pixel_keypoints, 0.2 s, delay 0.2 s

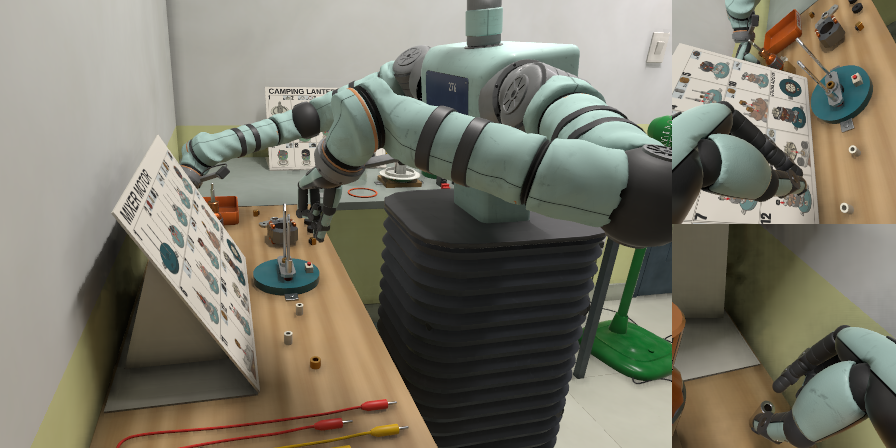R -346 21 1043, 8 100 5, -70 9 -71, 12, tips 13 22 105, 13 56 105, 5 36 62. L -25 11 699, -4 93 37, 65 30 -70, 0, tips 11 -35 105, 14 -43 106, 5 -37 60. Base. Camera 452, 4 -93 -36

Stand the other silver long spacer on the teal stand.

R331444505342527503331530508t500500500i500500500m500500500 L484387500487515498477506502t502495499i501505499m500500500
